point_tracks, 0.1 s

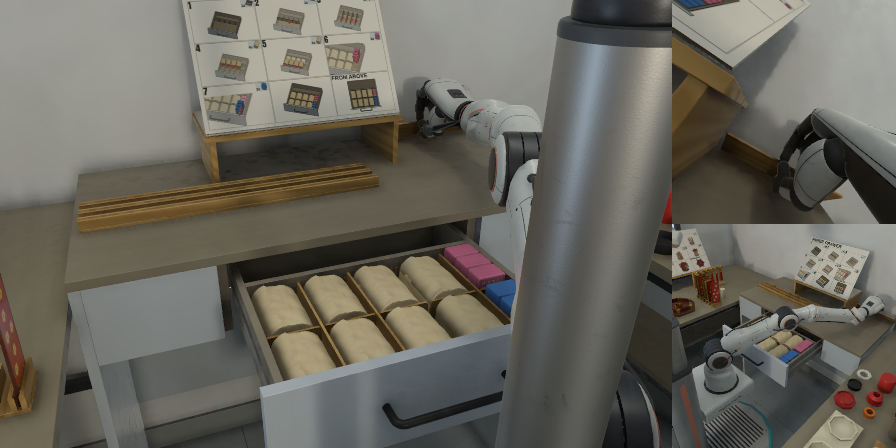R 212 -254 1417, -23 30 93, -14 -95 27, 0, tips 25 56 155, 27 75 157, 10 64 89, -15 61 80, -31 60 72. Base. Camera 583, -1 -90 -44
0: (439.3, 97.5, 1.306)
1: (420.6, 125.1, 1.415)
2: (419.1, 117.9, 1.420)
3: (0.025, 0.056, 0.155)
4: (0.027, 0.075, 0.157)
5: (0.010, 0.064, 0.089)
6: (-0.015, 0.061, 0.080)
7: (-0.031, 0.060, 0.072)
base: (0.000, 0.000, 0.000)

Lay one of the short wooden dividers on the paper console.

0: (439.3, 99.1, 1.306)
1: (420.7, 126.6, 1.415)
2: (419.2, 119.4, 1.420)
3: (0.025, 0.055, 0.155)
4: (0.027, 0.076, 0.157)
6: (-0.015, 0.061, 0.079)
7: (-0.031, 0.060, 0.073)
